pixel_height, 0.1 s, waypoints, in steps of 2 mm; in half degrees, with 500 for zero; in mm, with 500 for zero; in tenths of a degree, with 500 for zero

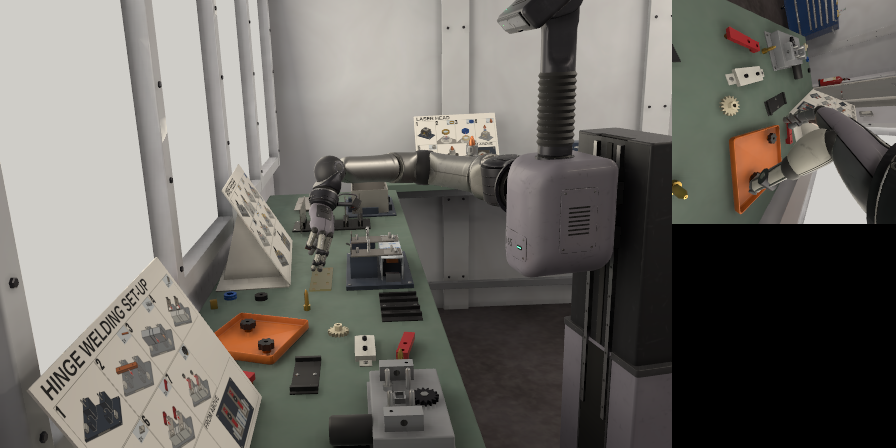R -67 402 1261, -38 92 -2, 16 4 -99, 81, tips 12 -11 103, 20 89 104, 5 90 105, -8 34 55. Base. Camera 1403, -1 25 97, 100 5 0

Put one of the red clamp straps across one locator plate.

R314257501500500500500t500500500i500500500m500500500r500500499 B510528539
